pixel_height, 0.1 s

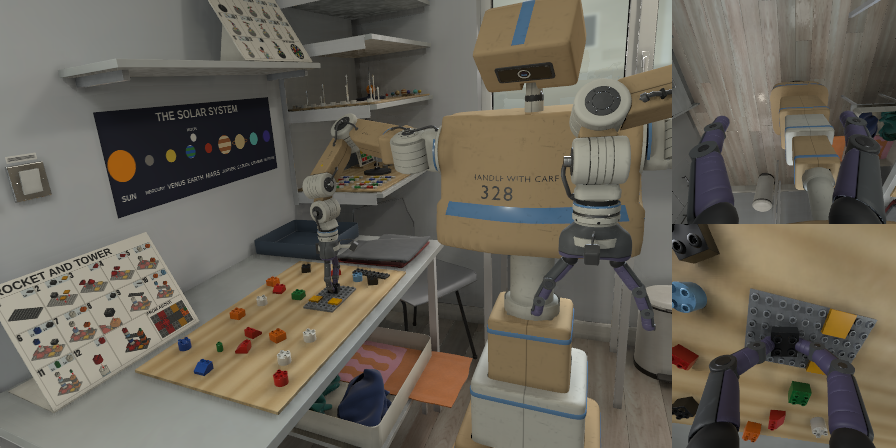R -62 550 1277, 0 100 1, -28 1 -96, 20, tips 0 -18 146, 0 19 147. L 354 358 630, 0 100 0, -88 0 48, 126, tips 0 75 146, 0 -74 147. Base. Camera 591, -3 27 96, 100 10 0

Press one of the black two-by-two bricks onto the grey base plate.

R332282046500500500486t500512496i500482494
